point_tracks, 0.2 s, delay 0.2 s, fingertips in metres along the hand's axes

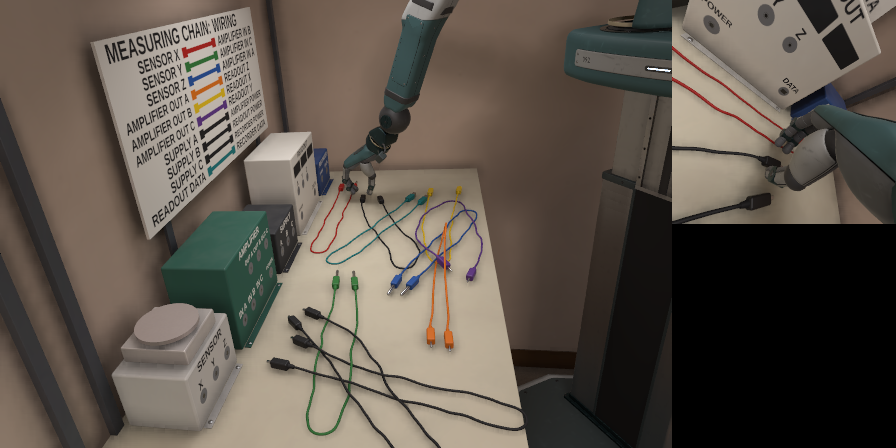R 69 -93 1376, 17 81 56, -87 -14 47, 30, tips 15 25 124, 24 70 125, 7 69 125. Base. Camera 567, -9 -89 -44
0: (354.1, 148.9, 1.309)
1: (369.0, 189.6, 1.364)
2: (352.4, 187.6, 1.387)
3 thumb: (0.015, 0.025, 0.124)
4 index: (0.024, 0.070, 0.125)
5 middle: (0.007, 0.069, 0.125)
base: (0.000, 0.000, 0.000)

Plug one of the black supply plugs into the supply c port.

0: (354.0, 156.6, 1.330)
1: (368.5, 197.0, 1.382)
2: (352.5, 194.8, 1.407)
3 thumb: (0.015, 0.024, 0.125)
4 index: (0.024, 0.069, 0.125)
